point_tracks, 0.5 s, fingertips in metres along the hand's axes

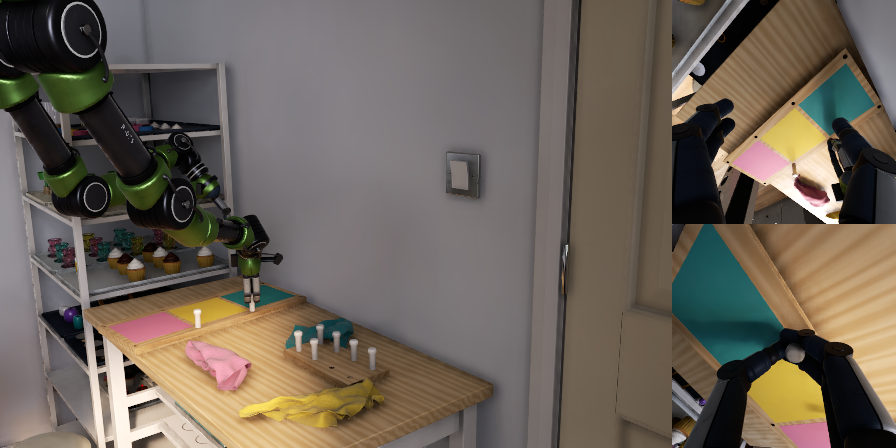R -222 193 1743, -1 89 46, 21 45 -87, 0, tips 0 0 142, 12 4 145, -12 3 144. L -365 11 1875, 3 98 21, 99 0 -14, 109, tips 0 64 146, 12 -62 147, -12 -63 147. Base. Camera 1383, -3 -98 -21
0: (248.2, 257.0, 1.688)
1: (250.0, 294.6, 1.752)
2: (250.8, 298.7, 1.734)
3 thumb: (0.000, 0.000, 0.142)
4 index: (0.012, 0.004, 0.145)
5 middle: (-0.012, 0.003, 0.144)
10: (202.7, 184.9, 1.850)
11: (227.8, 227.0, 1.866)
12: (183.7, 226.8, 1.885)
13 thumb: (0.000, 0.064, 0.146)
14 index: (0.012, -0.062, 0.147)
15 middle: (-0.012, -0.063, 0.147)
base: (0.000, 0.000, 0.000)

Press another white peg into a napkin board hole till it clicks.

0: (248.0, 256.5, 1.688)
1: (249.8, 294.1, 1.751)
2: (250.6, 298.2, 1.734)
3 thumb: (0.000, 0.009, 0.137)
4 index: (0.012, -0.003, 0.140)
5 middle: (-0.012, -0.003, 0.141)
10: (202.6, 184.8, 1.850)
11: (227.7, 227.0, 1.866)
12: (183.6, 226.8, 1.884)
14 index: (0.012, -0.063, 0.147)
15 middle: (-0.012, -0.063, 0.146)
